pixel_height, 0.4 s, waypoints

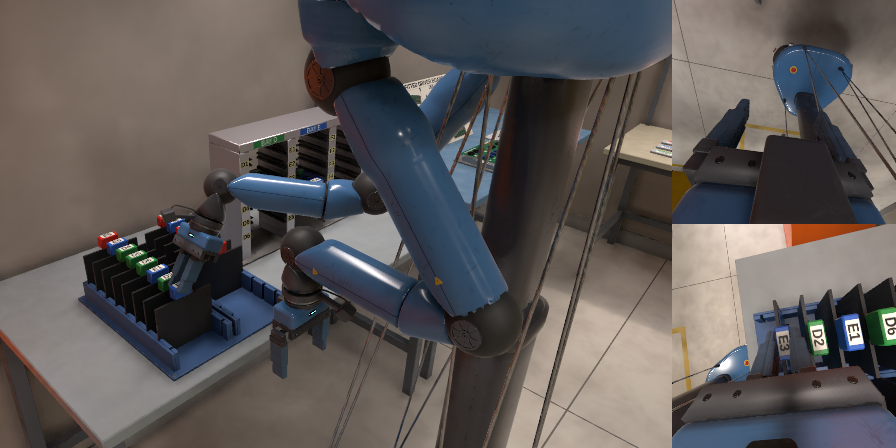R -293 646 953, -35 84 -40, -75 0 66, 20. L -31 668 775, 0 100 0, 65 0 76, 94. Base. Camera 792, 2 45 89, 100 -5 0

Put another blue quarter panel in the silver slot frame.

R178255216500500500480 L299354124 B500500500
